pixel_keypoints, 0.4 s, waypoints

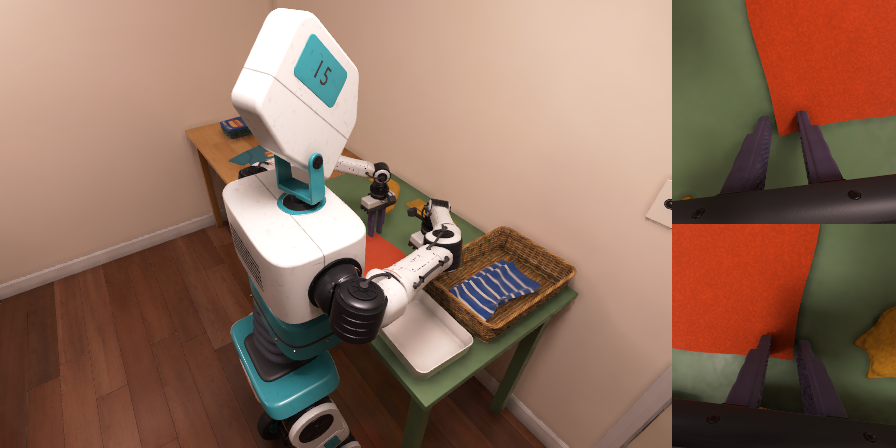R 290 151 1317, -8 75 65, 83 -31 47, 30. L 153 30 1477, -3 81 58, -83 31 -47, 30. Base. Camera 944, -2 -79 -61

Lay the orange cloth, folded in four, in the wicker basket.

R589527502579565507583563497 L540473502536512506539510497 B500500500
